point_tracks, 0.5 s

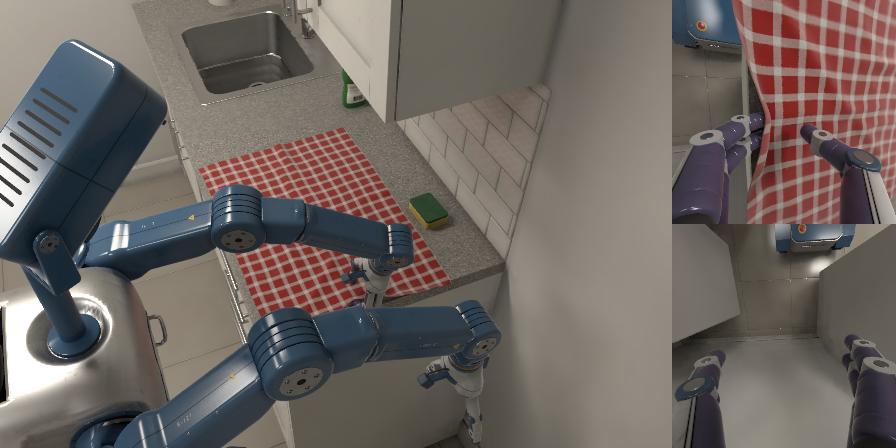R 220 329 1178, 1 69 72, -38 -66 65, 126, tips 0 -75 146, 12 74 147, -12 74 147. L 51 152 1449, -29 46 84, -33 -87 37, 35, tips 0 27 145, 12 -26 147, -12 -26 146. Camera 2095, -2 -69 -72
0: (462.3, 366.4, 1.092)
1: (474.4, 435.6, 1.131)
2: (435.0, 368.9, 1.226)
3: (0.000, -0.075, 0.146)
4: (0.012, 0.074, 0.147)
5: (-0.012, 0.074, 0.147)
10: (375.3, 268.4, 1.349)
11: (353.2, 278.8, 1.460)
12: (361.4, 300.9, 1.439)
13: (0.000, 0.027, 0.145)
14: (0.012, -0.026, 0.147)
15: (-0.012, -0.026, 0.146)

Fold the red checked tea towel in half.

0: (462.3, 366.4, 1.092)
1: (474.5, 435.6, 1.131)
2: (435.1, 368.8, 1.226)
10: (375.4, 268.4, 1.349)
11: (354.4, 281.9, 1.457)
12: (360.3, 297.6, 1.442)
13: (0.000, 0.019, 0.145)
14: (0.012, -0.016, 0.147)
15: (-0.012, -0.016, 0.146)
